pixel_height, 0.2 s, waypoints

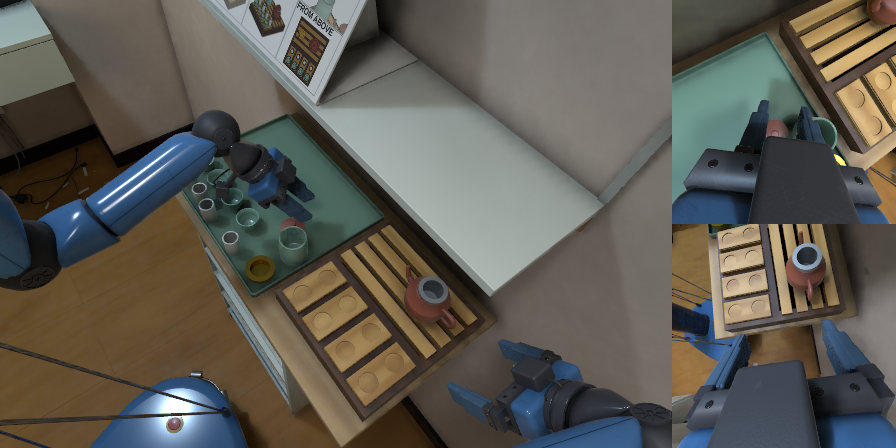R 240 614 175, -38 76 52, 81 0 59, 94. L -27 681 506, 63 78 -4, -7 0 -100, 38. Base. Camera 778, 4 83 56, 100 -5 0

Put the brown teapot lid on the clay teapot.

R483371164 L295210074500504501497 B500500500
